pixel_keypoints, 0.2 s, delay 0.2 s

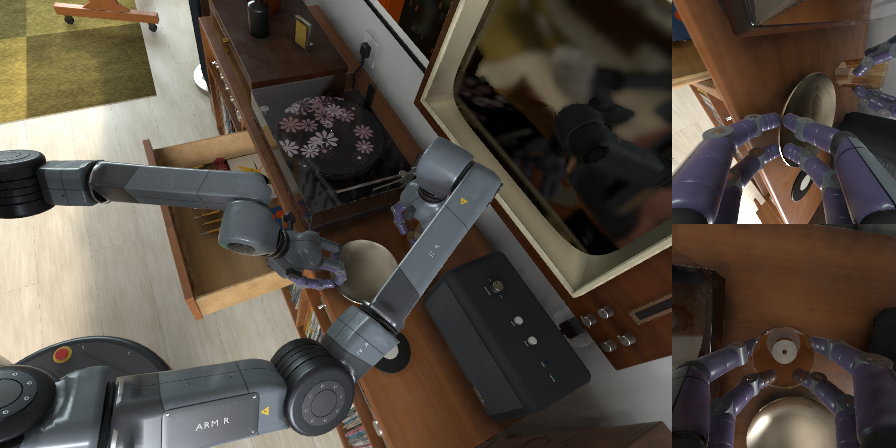R 191 19 910, 1 47 88, 54 74 -39, 59, tips 22 -39 175, 22 39 175, -22 19 172, -22 -20 173. L -7 108 855, 57 37 73, 81 -38 -44, 1, tips 22 7 175, 22 -13 175, -22 -12 176, -22 8 175. Camera 965, 14 -53 -84

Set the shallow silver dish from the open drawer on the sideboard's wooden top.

R588473497564484505594537492t500482501i500517501m500532503r500468503 L458542487501563483486572493t500510500i500491501m500490500r500509500
